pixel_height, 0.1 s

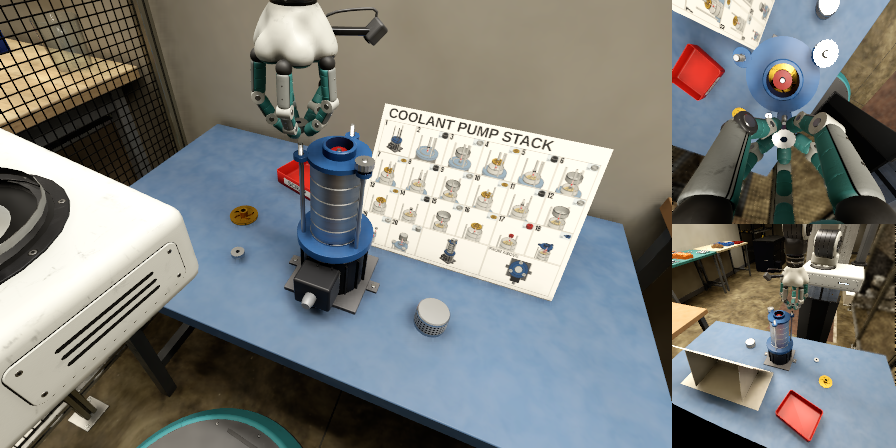R -45 241 469, 0 100 0, -75 0 -67, 22, tips 0 -19 146, 18 -6 146, 11 15 146, -11 15 146, -18 -6 146. Base. Camera 584, 2 68 73, 100 -3 0

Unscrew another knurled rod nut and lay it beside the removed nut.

R282109357500520500485t500508496i488501494m494491494r505490495l512505493 B500500500
